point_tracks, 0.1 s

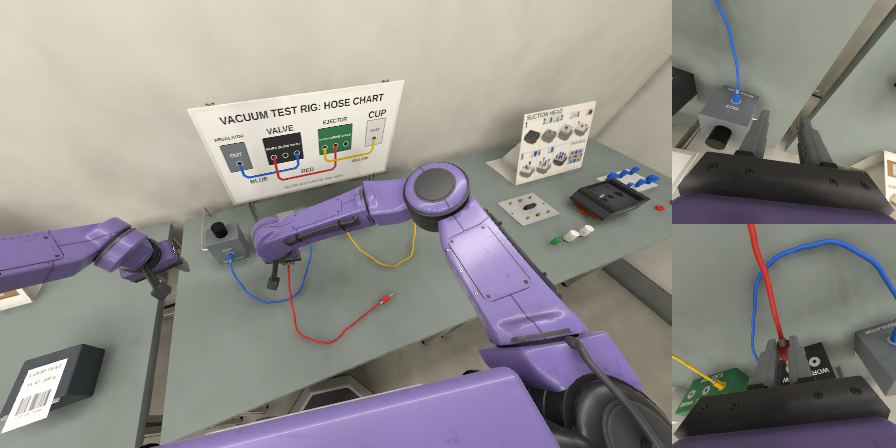R -146 109 687, -3 37 93, -99 9 -7, 16. L -413 119 575, -15 40 90, -86 39 -32, 40. Base. Head -10 50. Camera 698, 0 -64 -77
0: (279.3, 248.2, 0.576)
1: (293.1, 258.2, 0.689)
2: (281.0, 259.5, 0.686)
10: (144.3, 257.1, 0.467)
11: (159.9, 275.1, 0.565)
12: (185.7, 264.2, 0.585)
base: (0.000, 0.000, 0.000)
head: (-0.179, 0.880)

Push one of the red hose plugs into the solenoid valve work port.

0: (270.7, 246.5, 0.603)
1: (280.5, 256.2, 0.715)
2: (274.1, 257.7, 0.712)
10: (144.2, 257.1, 0.467)
11: (159.8, 275.1, 0.566)
12: (185.7, 264.3, 0.585)
head: (-0.179, 0.878)
